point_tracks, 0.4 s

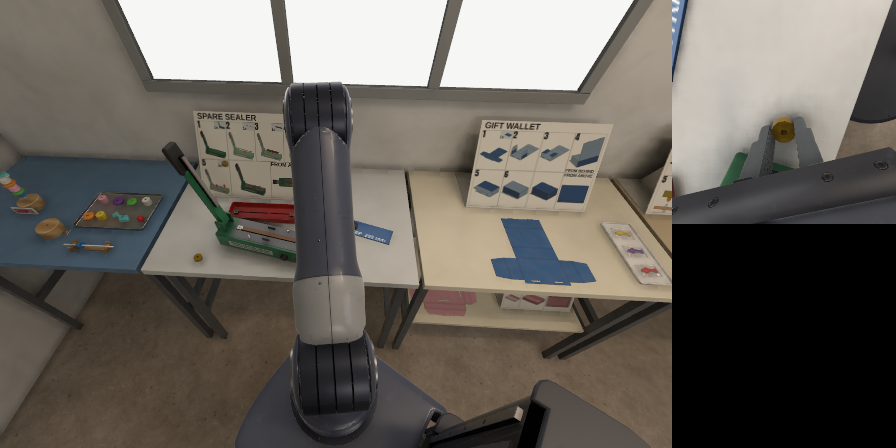R -36 98 932, 0 64 77, 38 71 -59, 25. Base. Camera 1551, 0 -64 -77
0: (322.2, 230.5, 0.840)
1: (320.9, 248.9, 0.945)
2: (326.0, 259.9, 0.919)
base: (0.000, 0.000, 0.000)

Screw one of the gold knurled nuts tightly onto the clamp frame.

0: (321.9, 226.0, 0.823)
1: (321.3, 246.6, 0.925)
2: (325.1, 254.9, 0.905)
